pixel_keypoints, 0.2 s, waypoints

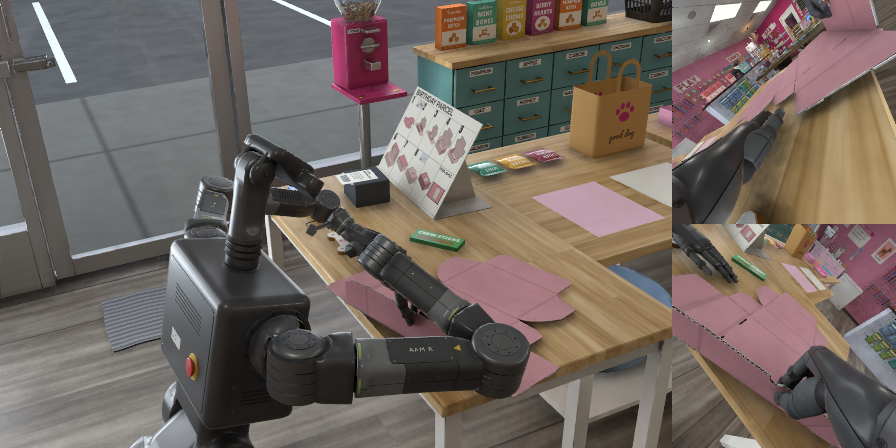R 163 198 1592, 5 89 45, 73 -34 59, 0, tips 15 38 124, 20 50 126, 4 51 123, -12 50 121, -28 49 109. L 102 128 1997, 31 91 28, -78 8 62, 29, tips 56 -104 74, 27 -143 96, 4 -153 102, -17 -142 101, -39 -120 89. Base. Camera 1738, -5 -89 -45

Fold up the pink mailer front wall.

R576550494572628493581621496t504533484i499480491m500495497r501497498l501499500 L524509500529571501546570499t500500500m499500500r499497496l499497496 B500500500
